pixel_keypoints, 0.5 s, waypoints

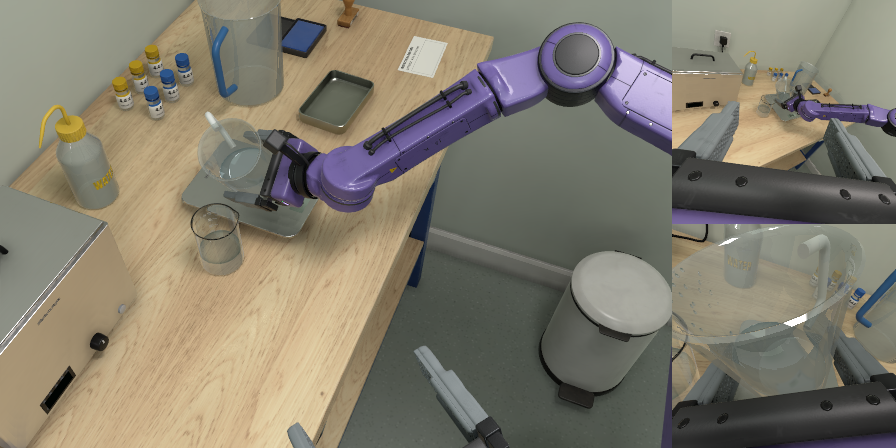R -147 -91 1054, -79 -14 60, 29 -94 16, 92. L 23 131 466, -42 -54 73, 86 -49 13, 94. Camera 851, 0 -63 -77

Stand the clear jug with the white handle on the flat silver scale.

R466407516396446502419367520 L627917499
